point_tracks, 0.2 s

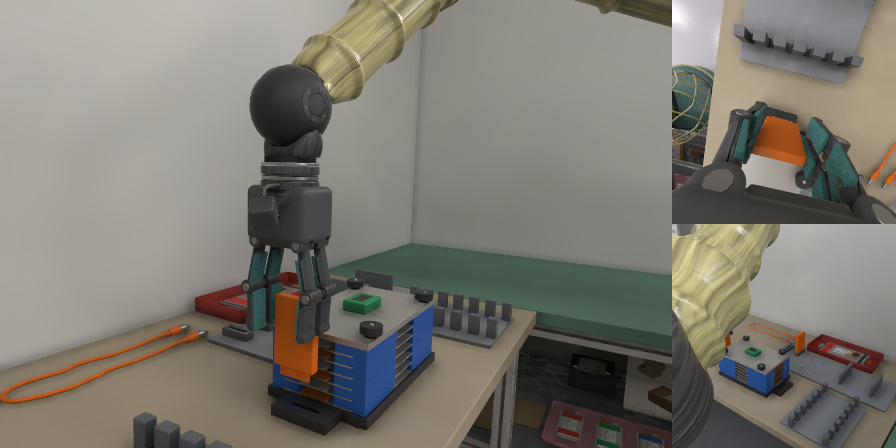R -54 104 513, -2 99 13, -85 -9 52, 55. Base. Camera 1130, 3 -99 -13
0: (288.8, 209.7, 0.498)
1: (314.9, 321.9, 0.494)
2: (262.1, 309.1, 0.532)
base: (0.000, 0.000, 0.000)

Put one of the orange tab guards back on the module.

0: (294.7, 224.9, 0.504)
1: (317.0, 335.0, 0.502)
2: (270.5, 322.8, 0.537)
